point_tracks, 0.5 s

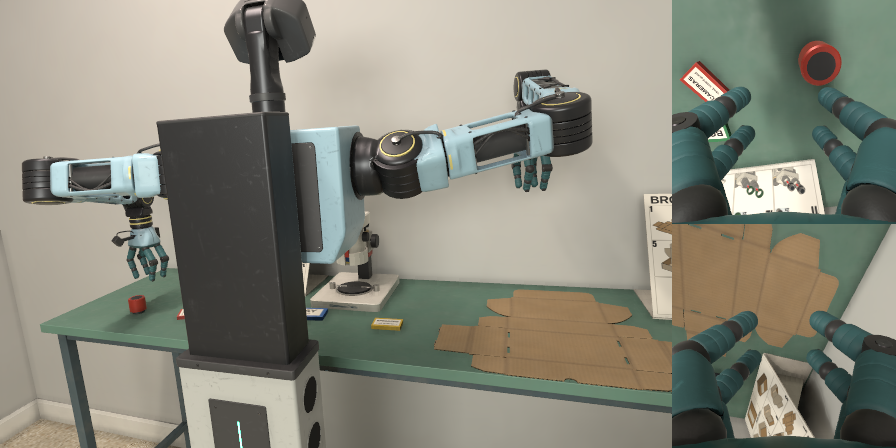R 456 -95 1107, 7 98 20, 6 -21 98, 40, tips 19 -28 131, 19 28 131, -19 28 131, -19 -28 131. L -527 139 1337, 8 98 20, -85 -4 53, 52, tips 19 34 131, 19 -34 131, -19 -34 131, -19 34 131. Base. Camera 1262, -7 -98 -20
0: (530.3, 130.2, 1.083)
1: (534.2, 183.9, 1.078)
2: (525.4, 180.8, 1.137)
3: (0.019, -0.028, 0.131)
4: (0.019, 0.028, 0.131)
5: (-0.019, 0.028, 0.131)
6: (-0.019, -0.028, 0.131)
10: (141.8, 230.8, 1.313)
11: (140.6, 270.9, 1.356)
12: (156.8, 273.3, 1.318)
13: (0.019, 0.034, 0.131)
14: (0.019, -0.034, 0.131)
15: (-0.019, -0.034, 0.131)
16: (-0.019, 0.034, 0.131)
base: (0.000, 0.000, 0.000)

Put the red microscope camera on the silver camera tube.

0: (530.2, 130.2, 1.083)
1: (534.1, 183.9, 1.078)
2: (525.3, 180.7, 1.137)
5: (-0.019, 0.028, 0.132)
10: (125.1, 239.8, 1.316)
11: (123.4, 279.6, 1.358)
12: (140.6, 282.2, 1.322)
13: (0.019, 0.035, 0.131)
15: (-0.019, -0.035, 0.131)
